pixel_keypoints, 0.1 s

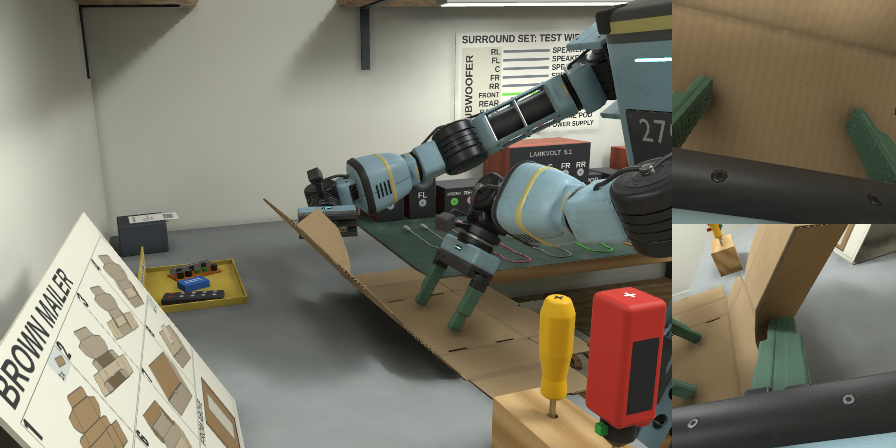R -8 35 1102, 8 40 -91, -100 5 -7, 0. L 171 143 1038, -47 88 5, -31 -22 93, 110. Base. Camera 1230, -3 -97 -24

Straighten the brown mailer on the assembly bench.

R488493495497533494483534494 L638539502584611503621654498 B500500500
